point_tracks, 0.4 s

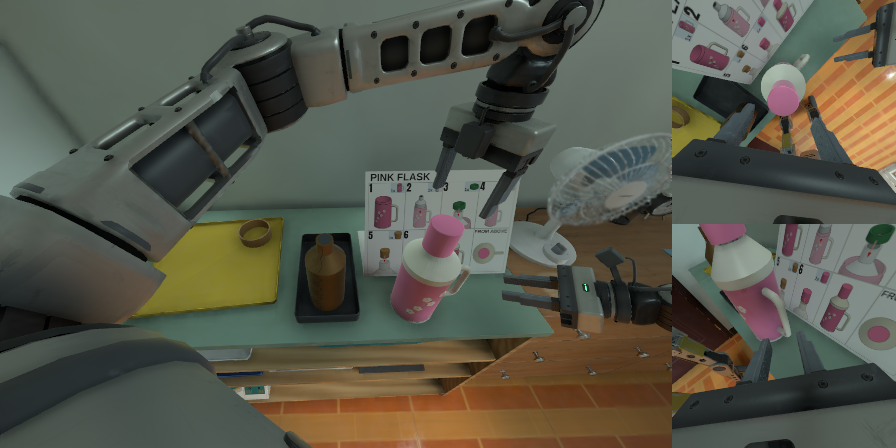R 367 134 472, -74 3 67, 54 -58 62, 36. L 203 -48 359, 0 73 68, 50 59 -63, 80. Base. Head 28 43. Camera 566, 0 -73 -68
0: (595.6, 297.6, 0.392)
1: (508.2, 296.8, 0.455)
2: (509.7, 277.0, 0.489)
10: (498.5, 113.8, 0.277)
11: (490.7, 210.5, 0.328)
12: (436.9, 178.9, 0.391)
base: (0.000, 0.000, 0.000)
head: (0.490, 0.749)

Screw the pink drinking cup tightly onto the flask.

done
